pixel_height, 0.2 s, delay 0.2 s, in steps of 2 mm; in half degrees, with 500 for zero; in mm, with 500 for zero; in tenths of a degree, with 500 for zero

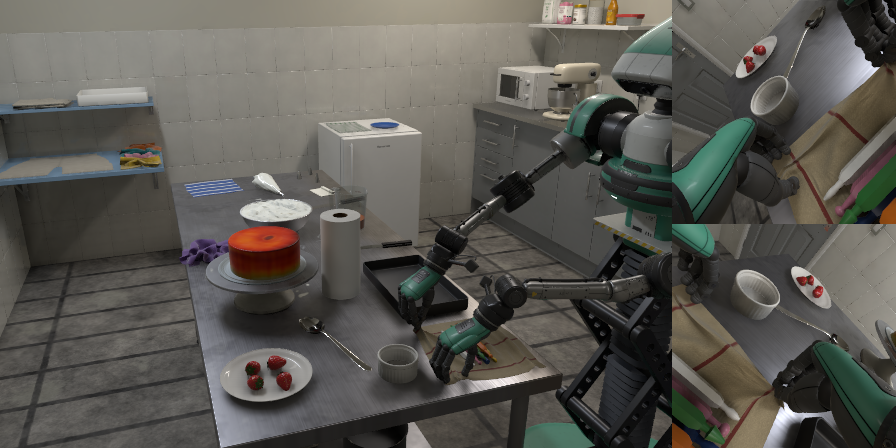R 191 725 1282, 0 100 0, -88 0 -47, 0, tips 15 44 124, 22 53 126, 2 47 125, -12 47 122, -28 49 109. L 248 739 1095, 1 100 -1, 100 -1 7, 32, tips 15 -24 125, 21 -70 125, 4 -71 125, -12 -71 121, -28 -73 109. Base. Camera 1594, 0 34 94, 100 1 0

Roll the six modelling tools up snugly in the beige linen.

R416322434t504532482i497479490m503491495r500501500l500500500 L454373425500500500501t501500500i501498501m500500500r499500500l500500500 B500500500
